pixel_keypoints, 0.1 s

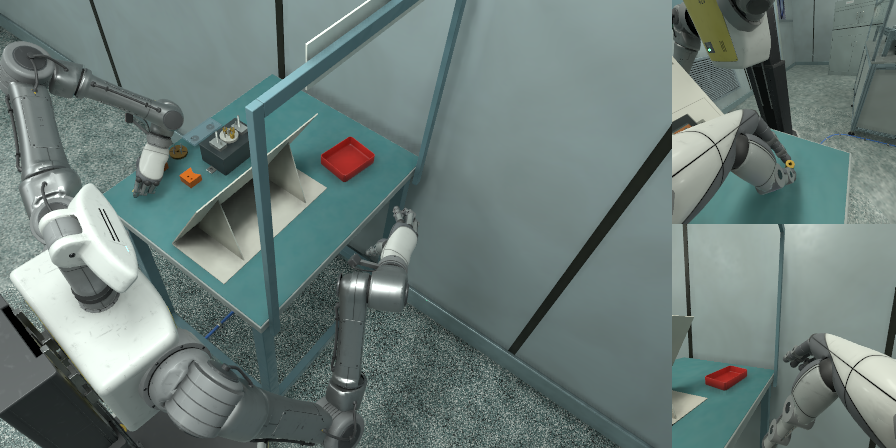R 115 18 1312, -24 -13 96, 64 -77 5, 104, tips 9 -10 133, 25 112 135, 7 113 135, -11 113 131. L -553 -94 1524, -48 56 67, -11 -80 59, 2, tips 16 -37 134, 18 -62 136, 7 -48 70, -11 -45 63. Base. Camera 1220, 5 -60 -80

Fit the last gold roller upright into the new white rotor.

R564522500530539500563480500t500500500i500500500r500500500 L324415513303449502304455506t500495499i501505498m500500501r500500501 B500500500
